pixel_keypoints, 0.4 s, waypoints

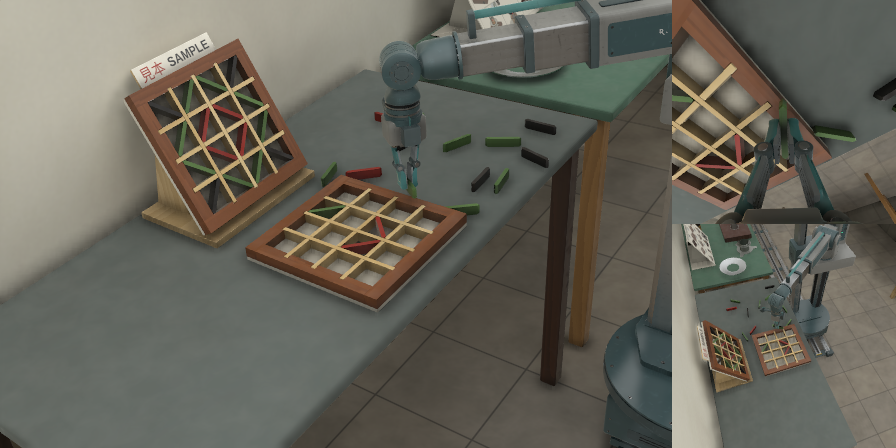R 135 -85 1607, 10 84 53, 96 -23 18, 7. Camera 910, -9 -83 -56

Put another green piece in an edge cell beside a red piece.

R557372492555460490566458488
